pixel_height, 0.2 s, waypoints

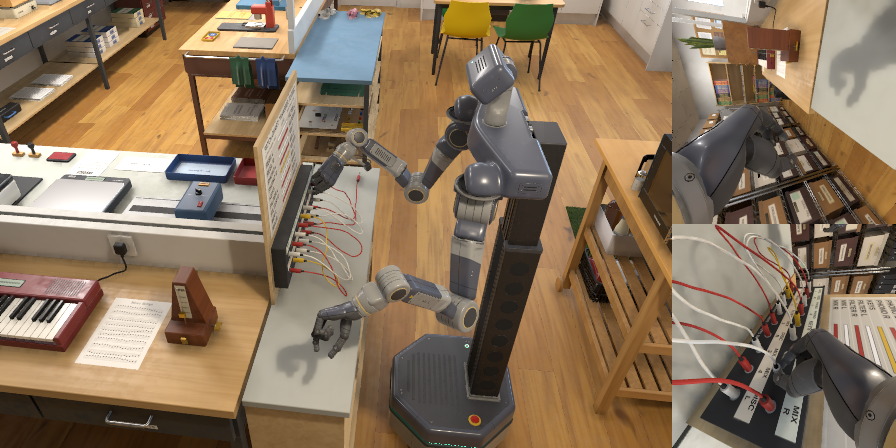R -82 1048 1563, -70 71 9, -13 0 -99, 0, tips 16 36 124, 17 57 125, 7 45 63, -10 41 57, -21 41 51. L -35 1032 838, -33 71 -62, 89 0 -46, 13, tips 15 -27 125, 15 -67 125, 6 -43 74, -10 -40 66, -22 -39 59. Base. Camera 1222, 0 61 79, 100 1 0

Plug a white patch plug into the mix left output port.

R312189173500501501501t501514495i502485494m500500500r500500500l500501500 L323349190500500500499t500500500i500500500m500501499r500500500l500500500 B500500500
